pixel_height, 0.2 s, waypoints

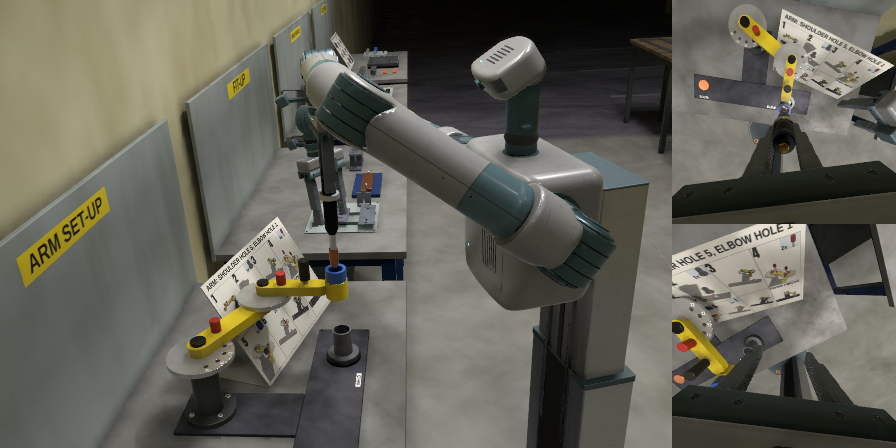R -60 658 1527, 11 99 -11, 70 0 72, 78. L -52 491 1314, -1 100 0, -19 0 98, 32. Base. Camera 985, -3 41 91, 100 7 0

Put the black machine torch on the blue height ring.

R330214328 L329200453500500500486 B500500500
